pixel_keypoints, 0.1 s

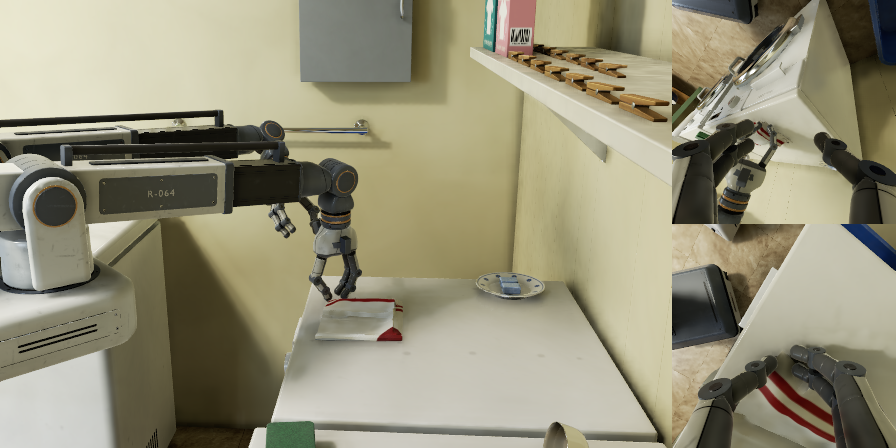R -3 138 1481, -1 93 37, 85 -18 50, 14, tips 0 -16 145, 12 15 147, -12 15 147. L -76 10 1632, 35 87 -35, 71 0 71, 65, tips 0 42 146, 12 -40 147, -12 -40 147. Camera 575, -1 -96 -28

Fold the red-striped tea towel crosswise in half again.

R499521501493605502504600500t500501500i500500500m500499500 Lt500500500i500500500m500500500
